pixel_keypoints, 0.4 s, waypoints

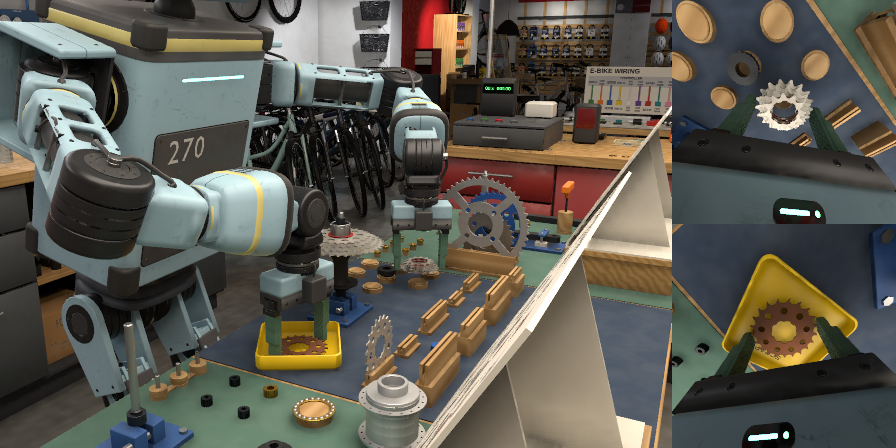R -57 181 1000, 0 97 26, 67 -19 72, 87. L 162 76 1274, 1 97 26, 100 -1 1, 75. Camera 451, 0 -97 -26

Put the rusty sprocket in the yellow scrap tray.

R460566501439693505483661498 L584467500604556500560557500
